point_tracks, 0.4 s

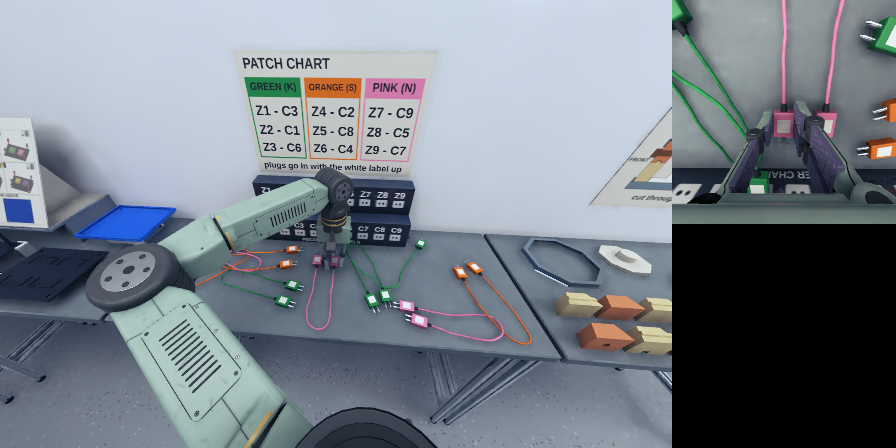R -5 108 652, 1 79 62, -100 -5 7, 24. Base. Camera 1359, 0 -78 -62
0: (332.9, 228.2, 0.577)
1: (340.9, 260.5, 0.650)
2: (325.9, 259.6, 0.653)
base: (0.000, 0.000, 0.000)

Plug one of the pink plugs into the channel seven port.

0: (334.9, 218.2, 0.557)
1: (338.7, 252.3, 0.631)
2: (331.6, 251.9, 0.633)
